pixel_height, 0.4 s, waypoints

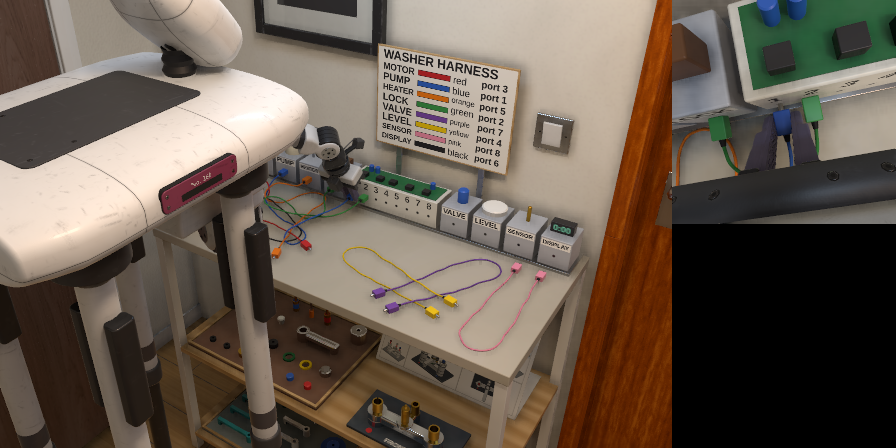R 28 917 1648, 28 87 40, 82 0 -57, 17. Base. Camera 965, -1 52 85, 100 1 0

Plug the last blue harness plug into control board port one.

R352192048501499500483 B500500500
